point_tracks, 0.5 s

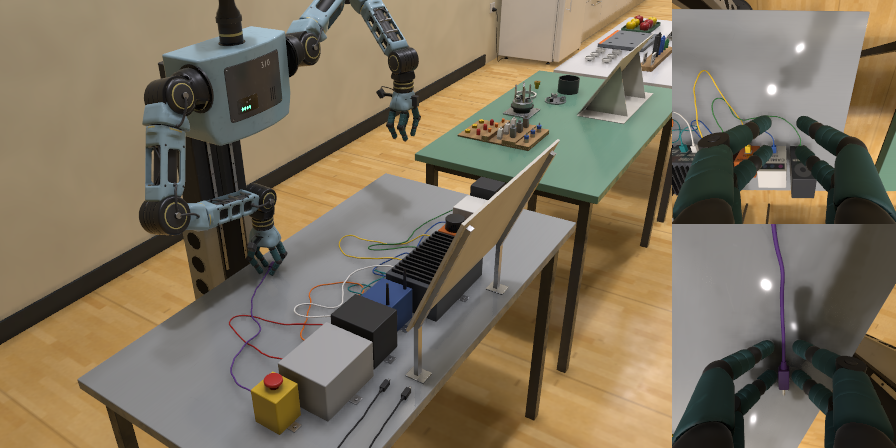R -192 122 1911, 5 87 49, -95 -11 30, 18, tips 18 -18 131, 19 17 130, -19 16 130, -19 -16 131. L 204 -274 2030, 6 87 49, 60 -42 68, 25, tips 18 20 131, 19 -21 131, -19 -20 131, -19 21 131. Base. Camera 1051, -6 -87 -49
0: (262.9, 229.2, 1.852)
1: (273.5, 266.8, 1.905)
2: (261.2, 265.0, 1.916)
3: (0.018, -0.018, 0.131)
4: (0.019, 0.017, 0.130)
5: (-0.019, 0.016, 0.130)
6: (-0.019, -0.016, 0.131)
10: (402.5, 93.7, 1.972)
11: (406.8, 129.7, 2.046)
12: (398.8, 134.6, 2.015)
13: (0.018, 0.020, 0.131)
14: (0.019, -0.021, 0.131)
15: (-0.019, -0.020, 0.131)
16: (-0.019, 0.021, 0.131)
base: (0.000, 0.000, 0.000)

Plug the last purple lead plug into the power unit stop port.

0: (263.1, 230.8, 1.854)
1: (271.5, 268.0, 1.909)
2: (263.8, 266.9, 1.916)
3: (0.018, -0.009, 0.131)
4: (0.019, 0.010, 0.131)
5: (-0.019, 0.014, 0.131)
6: (-0.019, -0.012, 0.131)
10: (402.5, 93.7, 1.972)
11: (406.7, 129.7, 2.046)
12: (398.8, 134.6, 2.015)
14: (0.019, -0.020, 0.131)
